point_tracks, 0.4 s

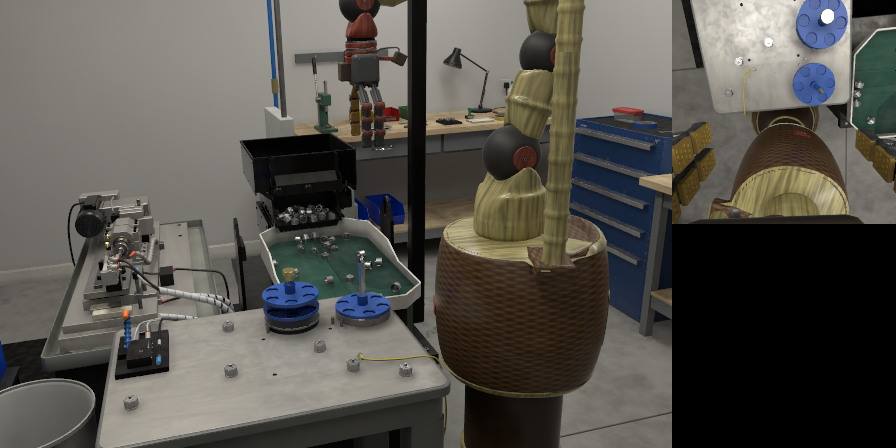R 59 -174 1307, 5 95 31, -21 -29 93, 132. Base. Camera 690, -4 -95 -31
0: (361.3, 82.3, 1.269)
1: (372.7, 146.8, 1.236)
2: (354.6, 134.5, 1.377)
base: (0.000, 0.000, 0.000)

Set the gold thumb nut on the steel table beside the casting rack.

0: (361.8, 102.3, 1.282)
1: (373.1, 166.8, 1.248)
2: (355.0, 152.6, 1.390)
